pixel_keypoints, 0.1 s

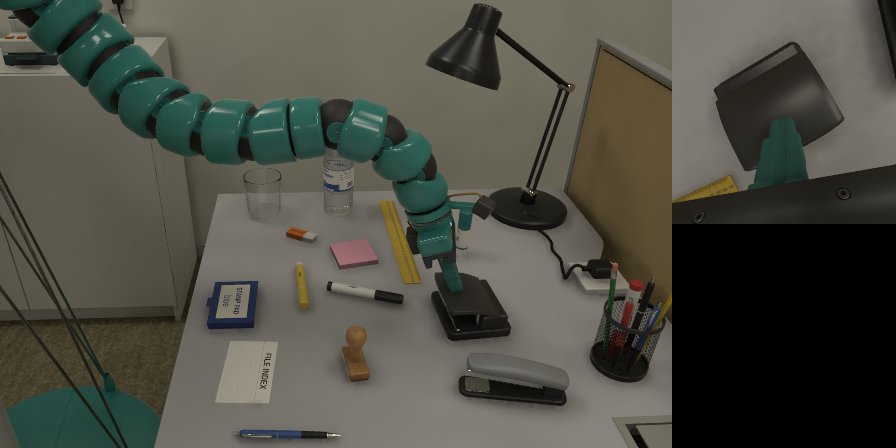R 191 95 963, 36 83 43, -15 51 -85, 0. Camera 1396, 1 -86 -51

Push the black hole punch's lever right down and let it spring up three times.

R599482493620569496621583491
